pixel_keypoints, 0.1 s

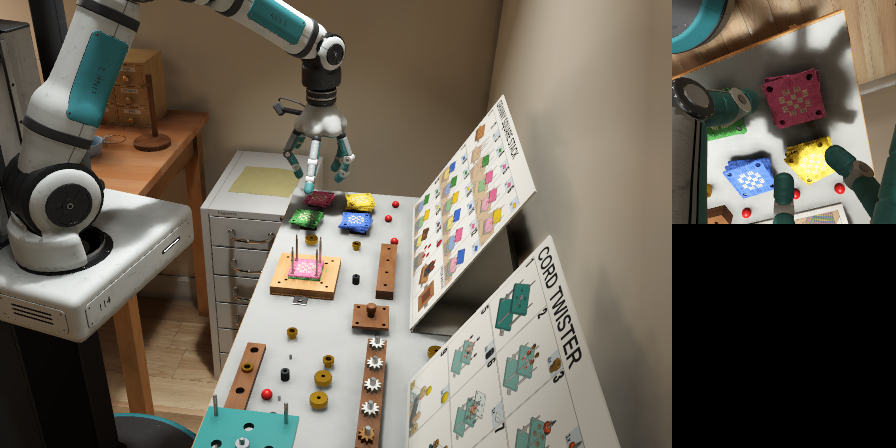R -33 -110 1355, -3 87 49, 99 -5 15, 69, tips 0 -42 147, 113 -36 129, 25 34 147, -25 34 147, -113 -37 129. Base. Camera 658, 3 -87 -49

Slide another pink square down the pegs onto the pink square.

R484347518461428517505425518t500500500i499500500m500500500r500500500l499500499 B500500500
